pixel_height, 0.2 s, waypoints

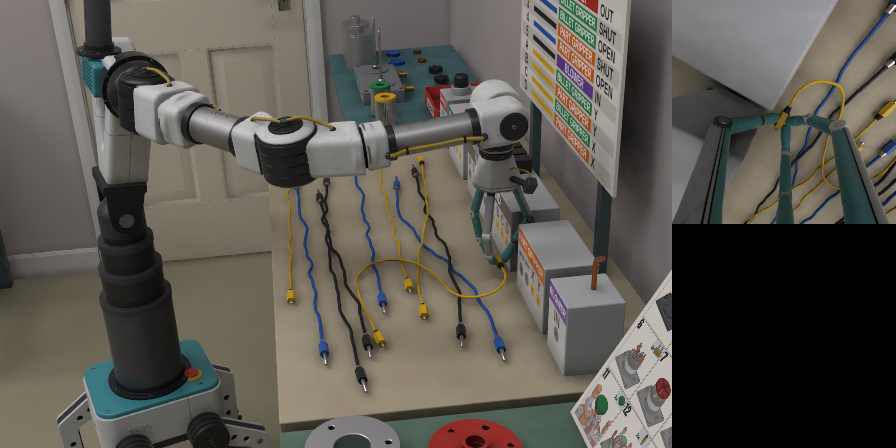R 238 834 1496, 1 100 0, -100 1 -10, 9, tips 0 -15 199, 5 7 198, -6 7 198. Base. Camera 877, -3 45 89, 100 6 0

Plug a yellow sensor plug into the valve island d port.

R494256044500500500499t500502500i503499501m498498500 B500500500
